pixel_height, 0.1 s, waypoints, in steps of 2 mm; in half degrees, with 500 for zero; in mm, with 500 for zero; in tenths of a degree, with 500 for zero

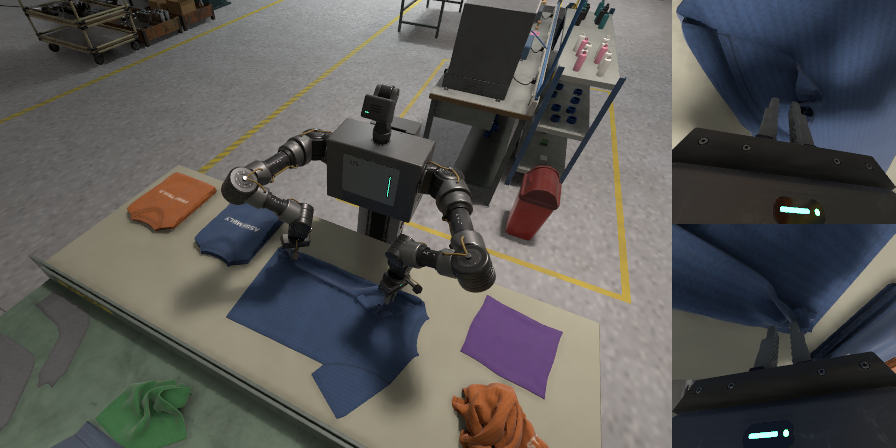R -164 1137 948, -21 94 26, -95 -14 -27, 17. L 215 1135 714, -10 99 -9, -79 -13 -60, 15. Base. Camera 2016, 1 72 70, 100 -2 0

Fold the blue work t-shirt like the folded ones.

R292252430498495499500 L387301431500493500500 B500500500
